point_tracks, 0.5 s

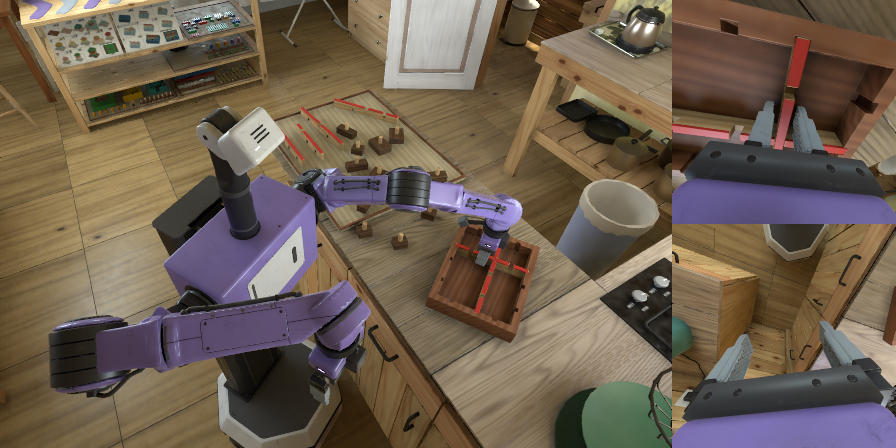R 2 262 741, 1 66 75, 53 -64 56, 94. L 447 99 1268, 0 66 75, 47 -66 58, 30. Base. Camera 1067, 0 -66 -75
0: (336.1, 339.8, 0.651)
1: (318.8, 398.2, 0.709)
2: (352.4, 344.4, 0.773)
10: (492.8, 230.2, 1.178)
11: (484.0, 250.0, 1.282)
12: (479.5, 261.5, 1.253)
base: (0.000, 0.000, 0.000)

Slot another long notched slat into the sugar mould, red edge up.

0: (336.1, 339.7, 0.651)
1: (318.8, 398.1, 0.709)
2: (352.4, 344.3, 0.773)
10: (496.8, 220.2, 1.145)
11: (487.4, 241.4, 1.250)
12: (482.7, 253.0, 1.221)
